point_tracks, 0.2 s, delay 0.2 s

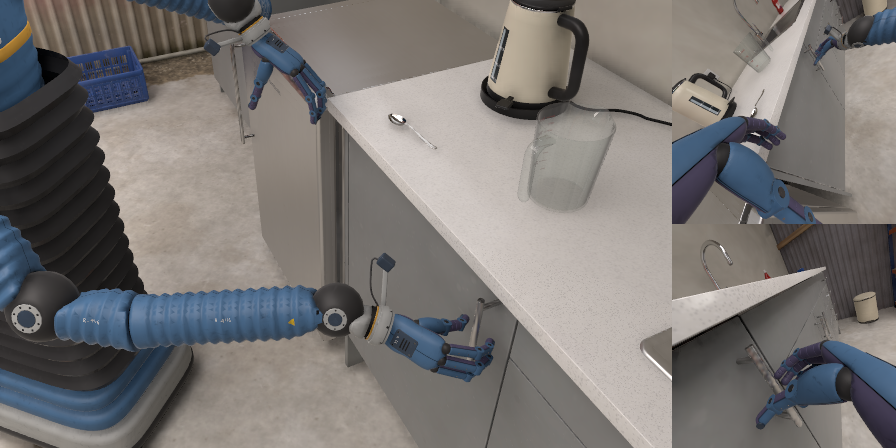R 227 181 1086, 83 0 55, 45 57 -69, 50, tips 15 8 144, 23 73 143, 6 74 142, -10 75 137. L -107 -230 1327, 1 77 64, -94 -21 27, 116, tips 15 27 139, 23 -111 142, 6 -111 142, -11 -111 137. Camera 1595, -1 -77 -64
0: (416.8, 339.2, 1.020)
1: (459.8, 317.9, 1.110)
2: (485.1, 346.9, 1.062)
3: (0.015, 0.008, 0.144)
4: (0.023, 0.073, 0.143)
5: (0.006, 0.074, 0.142)
6: (-0.010, 0.075, 0.137)
10: (278.5, 54.1, 1.250)
11: (251.7, 103.8, 1.345)
12: (313.5, 115.1, 1.309)
13: (0.015, 0.027, 0.139)
14: (0.023, -0.111, 0.142)
15: (0.006, -0.111, 0.142)
16: (-0.011, -0.111, 0.137)

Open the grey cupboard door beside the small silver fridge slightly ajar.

0: (417.7, 339.7, 1.021)
1: (461.6, 319.5, 1.110)
2: (485.1, 346.6, 1.065)
3: (0.015, 0.011, 0.144)
4: (0.023, 0.072, 0.142)
5: (0.006, 0.072, 0.142)
6: (-0.010, 0.072, 0.137)
10: (278.5, 54.2, 1.250)
11: (251.8, 103.9, 1.345)
12: (313.6, 115.1, 1.309)
